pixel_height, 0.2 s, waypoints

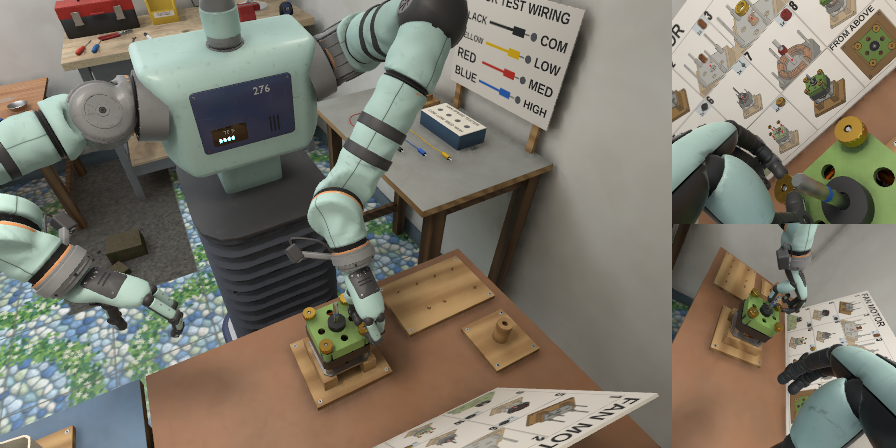R -275 452 323, 0 100 0, 100 0 -8, 65, tips 12 1 104, 20 78 105, 5 79 105. L 19 550 369, 0 100 0, -48 0 88, 8, tips 16 -24 91, 15 -52 92, 6 -37 57. Base. Camera 664, -3 66 75, 100 5 0

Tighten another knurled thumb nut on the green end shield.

R148323212500500500501t500500500i500501500m500500500 L365329116500542500492t501479488i505521485m500500498 B500500500
